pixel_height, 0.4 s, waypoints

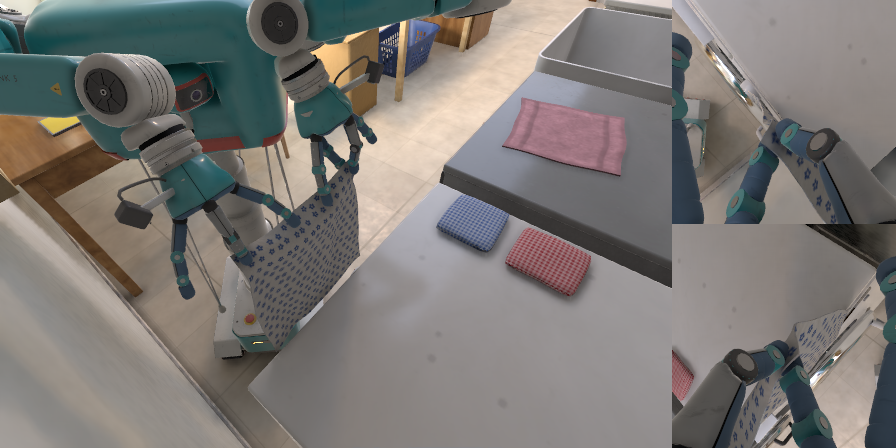R -136 340 248, 41 81 -41, -43 58 69, 0, tips 0 -4 124, 75 0 122, 0 3 127, -75 0 122. L 2 345 411, 39 90 -18, 79 -43 -44, 0, tips 0 2 124, 75 0 122, 0 -7 127, -75 0 122. Camera 572, -5 76 65, 100 6 0

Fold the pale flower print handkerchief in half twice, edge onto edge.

R257270218492501492500t500529477i500500500m500457462r500500500 L362178213496500499500t500472476i501500500m500542460r500500500
